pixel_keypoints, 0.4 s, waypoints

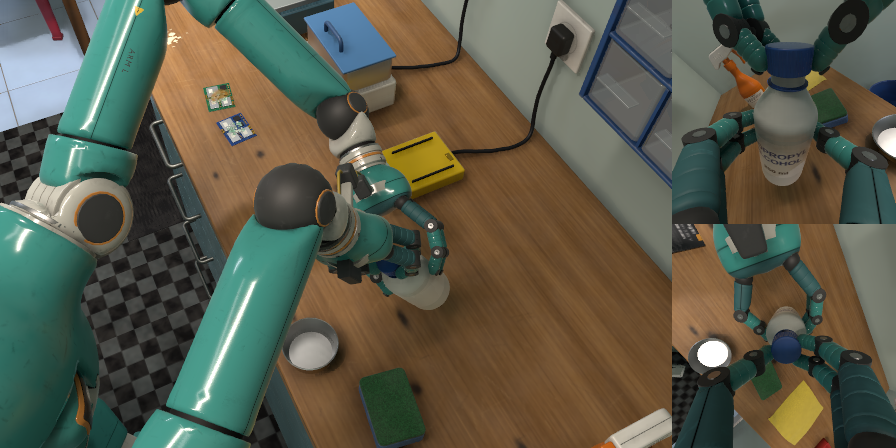R 61 49 803, 42 29 86, 91 -19 -38, 19, tips 0 -18 144, 12 21 146, -12 15 146. L 96 65 869, 37 91 -19, -86 41 31, 51, tips 0 35 145, 12 -33 146, -12 -33 146. Camera 891, 0 -57 -82

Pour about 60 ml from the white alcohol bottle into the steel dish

R508518493540565489558552500t500537476i500466483m500472485 L538449499554585497592561502t500457480i500534489m500535488
